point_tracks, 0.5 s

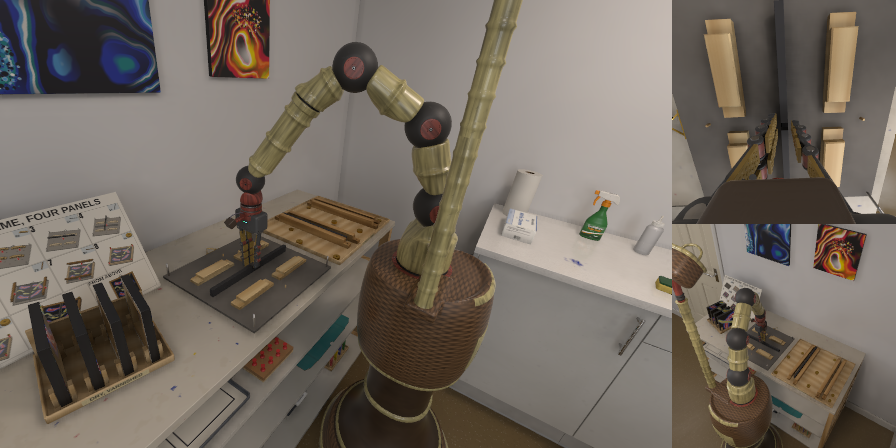R -275 119 1047, -10 89 45, 85 31 -42, 22. Base. Camera 1515, 10 -89 -45
0: (250.7, 226.8, 0.994)
1: (246.6, 256.8, 1.056)
2: (256.1, 261.4, 1.038)
base: (0.000, 0.000, 0.000)

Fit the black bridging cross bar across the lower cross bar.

0: (276.3, 212.6, 1.029)
1: (268.0, 242.8, 1.087)
2: (282.9, 246.1, 1.078)
